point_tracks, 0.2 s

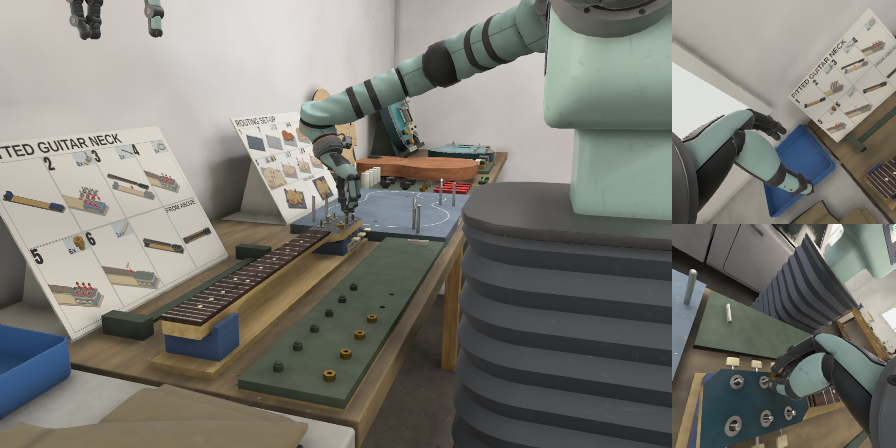R 22 -36 1183, 0 97 24, 53 20 -82, 5, tips 13 30 104, 21 48 105, 6 48 105. L -227 -209 599, 0 97 24, 94 8 -32, 70, tips 12 2 105, 18 -80 105, 3 -81 105. Base. Camera 329, 0 -97 -24
0: (346.0, 148.5, 1.155)
1: (342.3, 204.9, 1.194)
2: (349.0, 207.0, 1.173)
3: (0.013, 0.030, 0.104)
4: (0.021, 0.048, 0.105)
5: (0.006, 0.048, 0.105)
10: (110.6, -99.1, 0.570)
11: (156.6, 24.9, 0.584)
12: (87.2, 27.5, 0.613)
13: (0.012, 0.002, 0.105)
14: (0.018, -0.080, 0.105)
15: (0.003, -0.081, 0.105)
base: (0.000, 0.000, 0.000)

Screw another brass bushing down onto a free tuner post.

0: (346.0, 148.4, 1.155)
1: (343.0, 205.0, 1.191)
2: (348.2, 206.7, 1.175)
3: (0.015, 0.038, 0.101)
4: (0.019, 0.043, 0.104)
5: (0.005, 0.044, 0.103)
10: (110.7, -99.3, 0.570)
11: (156.7, 24.8, 0.584)
12: (87.3, 27.3, 0.613)
14: (0.017, -0.080, 0.105)
